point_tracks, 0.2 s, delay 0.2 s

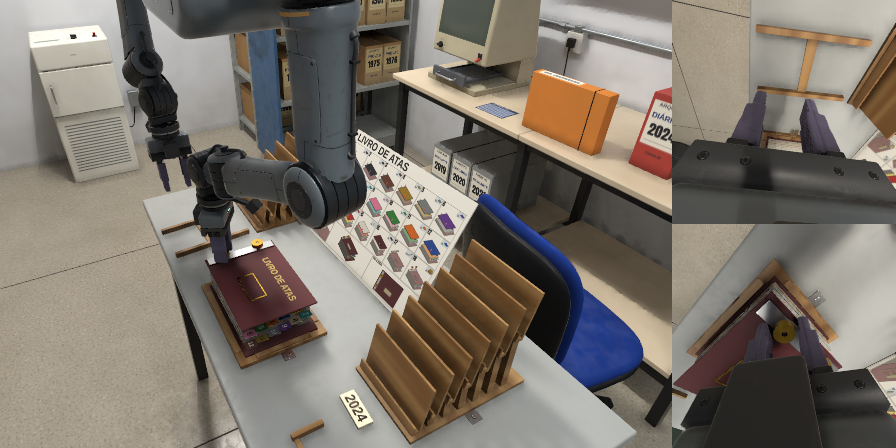R -249 60 1085, 0 82 57, 4 -57 82, 33. L -397 -102 1229, 7 89 45, 88 -27 40, 41. Base. Camera 773, 0 -82 -57
0: (214.6, 204.2, 1.017)
1: (219.5, 257.6, 1.063)
2: (224.9, 243.0, 1.107)
10: (165.5, 135.7, 1.174)
11: (188.5, 179.3, 1.241)
12: (163.9, 185.1, 1.217)
base: (0.000, 0.000, 0.000)

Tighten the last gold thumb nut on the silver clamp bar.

0: (214.3, 203.7, 1.017)
1: (230.2, 254.1, 1.072)
2: (213.9, 245.1, 1.098)
10: (165.4, 135.7, 1.174)
11: (188.4, 179.3, 1.241)
12: (163.8, 185.1, 1.217)
